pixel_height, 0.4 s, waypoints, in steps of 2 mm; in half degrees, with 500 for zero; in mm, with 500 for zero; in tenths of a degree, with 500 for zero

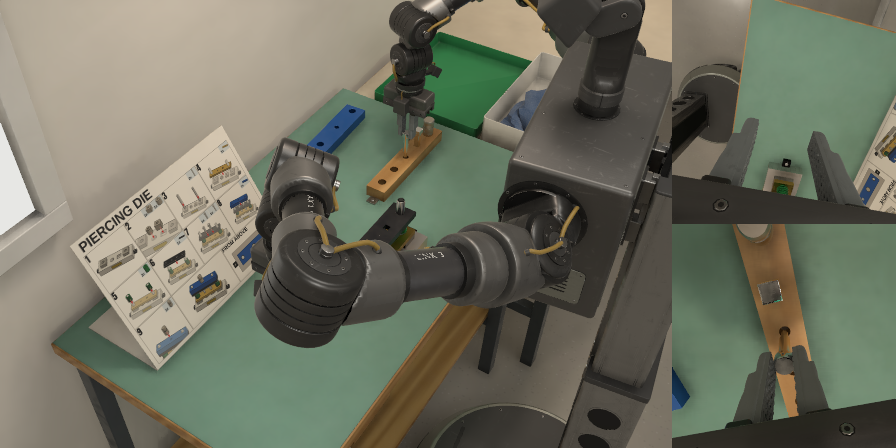R 149 1160 1491, 0 100 0, 83 0 -56, 17. L -85 963 795, 0 100 0, -83 0 56, 45. Base. Camera 2119, -1 70 71, 100 2 0

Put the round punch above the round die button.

R401123513500500500491 L292305578 B500500500
